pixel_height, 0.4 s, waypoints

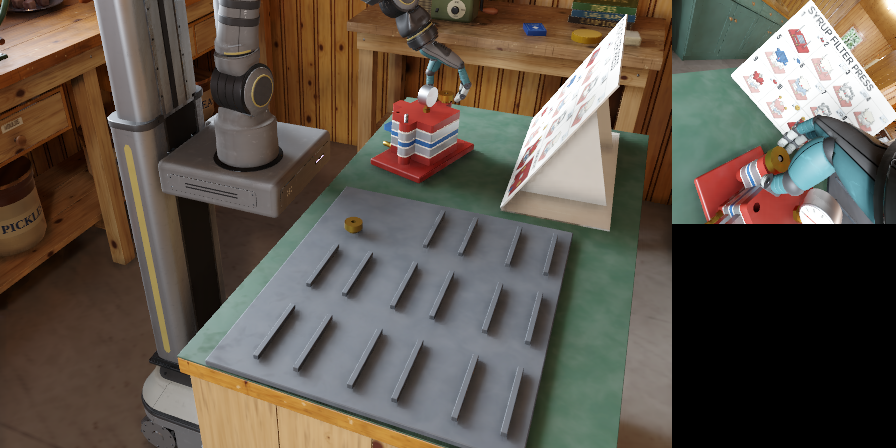R 224 533 1304, 0 100 0, 94 0 -33, 42, tips 13 13 104, 18 67 106, 3 67 105. Base. Camera 657, 0 55 84, 100 1 0

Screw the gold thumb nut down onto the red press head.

R445093124500422500499t500500500i500500500m500500500 B500500500
